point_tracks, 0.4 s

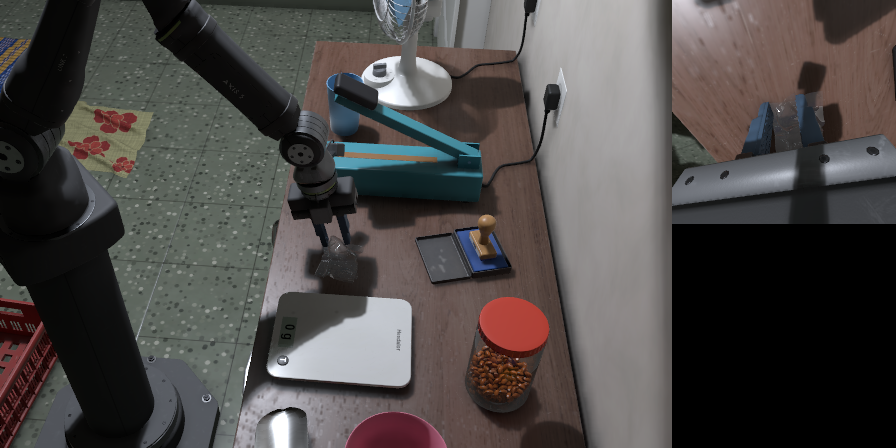R -1 24 1295, 22 71 67, 97 -10 -21, 30. Camera 1759, 0 -72 -70
0: (318.7, 186.7, 1.215)
1: (321.1, 238.0, 1.300)
2: (347.9, 235.2, 1.289)

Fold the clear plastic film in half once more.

0: (317.3, 187.7, 1.216)
1: (319.4, 238.8, 1.301)
2: (346.5, 235.9, 1.291)
